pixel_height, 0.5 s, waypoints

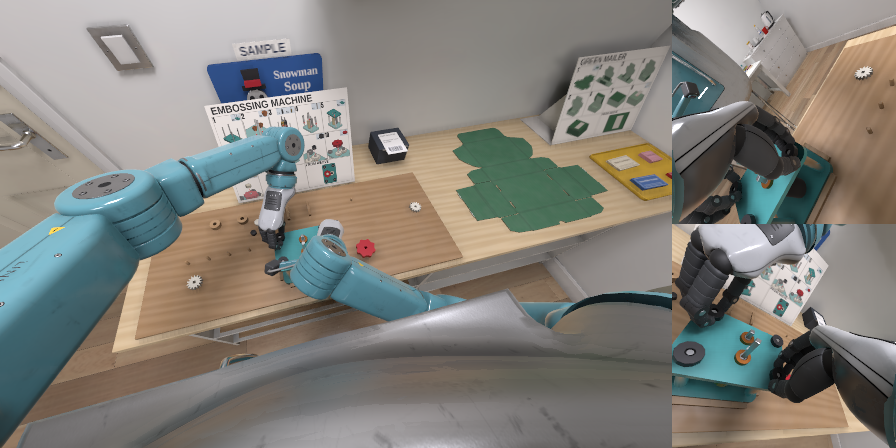R -17 489 235, 0 100 6, 19 -5 98, 18, tips 15 30 124, 24 63 125, 6 63 124. L -143 491 274, 0 100 -6, 18 6 98, 19, tips 16 -29 124, 24 -61 125, 7 -63 126. Base. Camera 623, 0 85 53, 100 0 0

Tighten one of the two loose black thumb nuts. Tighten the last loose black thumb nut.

R328248140500412499508t501496499i500505500m500504500 L278234139501414502509t501506500i500493500m500495500 B500500500
